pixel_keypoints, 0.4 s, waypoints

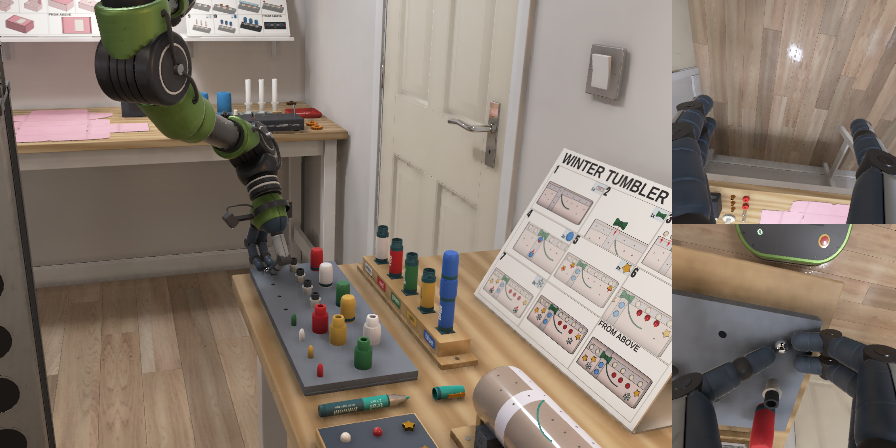R -124 89 1306, -2 94 34, -54 -29 79, 14, tips 0 -16 129, 12 15 131, -12 15 130. L -478 -364 1860, -2 94 33, -93 10 -35, 126, tips 0 75 145, 12 -74 147, -12 -74 147. Base. Camera 519, 2 -94 -33

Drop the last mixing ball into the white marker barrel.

R431480500437577498428566501t500501502i500498500m500498500 L317225500292295500348293500 B500500500
